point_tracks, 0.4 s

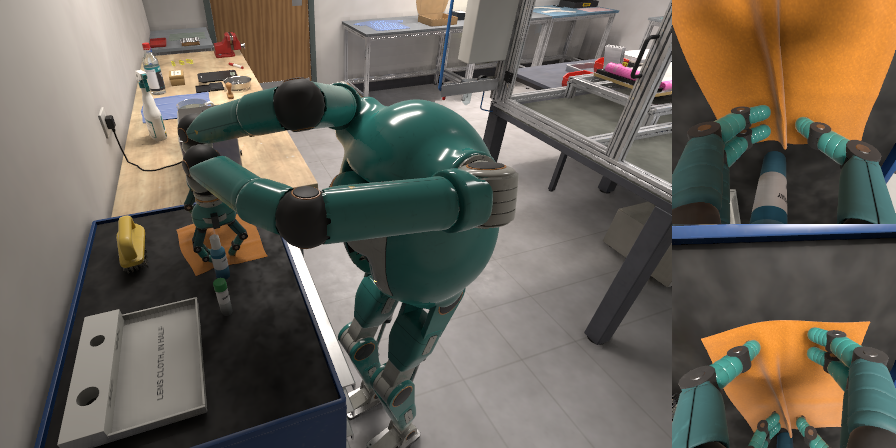R -313 -22 1030, 1 80 60, 94 -21 27, 50, tips 0 -34 145, 12 33 147, -12 33 147. L -262 68 925, 1 80 60, 94 -21 27, 25, tips 0 20 142, 12 -22 144, -12 -22 144. Base. Camera 619, -1 -80 -60
0: (204.3, 173.9, 0.958)
1: (199.7, 217.3, 1.021)
2: (227.3, 211.8, 1.040)
3: (0.000, -0.034, 0.145)
4: (0.012, 0.033, 0.147)
5: (-0.012, 0.033, 0.147)
10: (212.2, 209.7, 0.854)
11: (231.8, 250.0, 0.931)
12: (212.0, 254.5, 0.919)
13: (0.000, 0.020, 0.142)
14: (0.012, -0.022, 0.144)
15: (-0.012, -0.022, 0.144)
base: (0.000, 0.000, 0.000)

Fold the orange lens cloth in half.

0: (204.3, 173.8, 0.958)
1: (197.2, 217.7, 1.019)
2: (229.8, 211.2, 1.041)
3: (0.000, -0.041, 0.145)
4: (0.012, 0.040, 0.147)
5: (-0.012, 0.040, 0.147)
10: (212.1, 208.6, 0.852)
11: (233.8, 248.7, 0.931)
12: (210.0, 254.1, 0.916)
13: (0.000, 0.030, 0.144)
14: (0.012, -0.029, 0.146)
15: (-0.012, -0.029, 0.146)
